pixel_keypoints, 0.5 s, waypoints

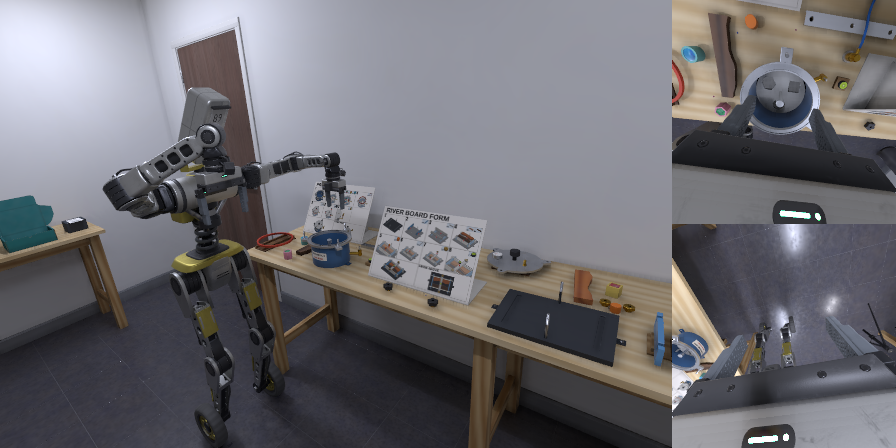R -298 -28 956, 9 94 33, -63 31 -71, 110. L -2 -86 1612, 9 94 32, 70 17 -69, 75. Base. Camera 699, -9 -94 -33

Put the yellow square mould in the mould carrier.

R382418500 L515411554525448556509446550 B500500500
